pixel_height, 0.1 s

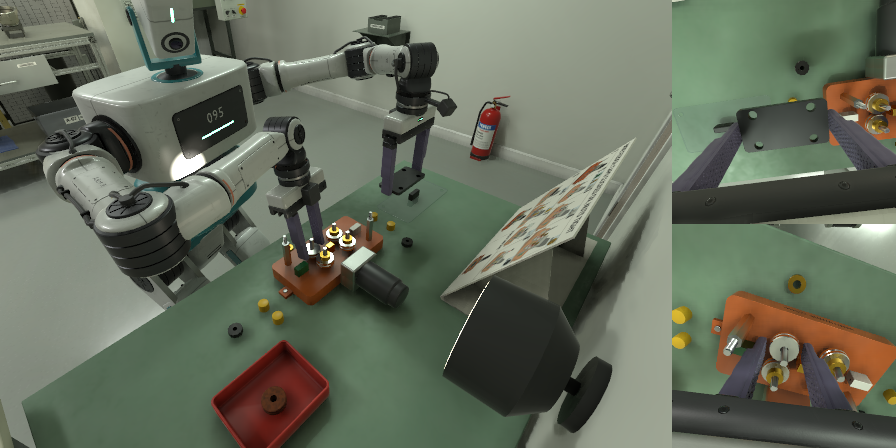R -60 519 551, 14 98 -10, 55 1 83, 47. L 154 429 687, 0 100 0, -69 0 -73, 111. Base. Camera 575, -1 64 77, 100 1 0

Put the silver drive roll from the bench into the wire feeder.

R310240072 L401177146500500500490 B500500500
